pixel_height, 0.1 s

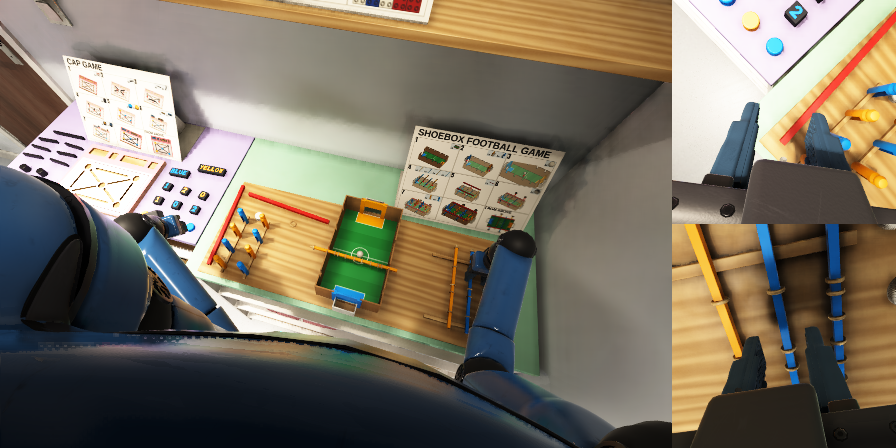R 408 847 282, 0 100 0, 96 0 -27, 35. L -433 714 371, -17 87 47, 94 0 35, 40. Base. Camera 909, 0 88 48, 100 0 0

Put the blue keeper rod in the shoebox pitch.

R471280034500500500502 L173229196 B500500500
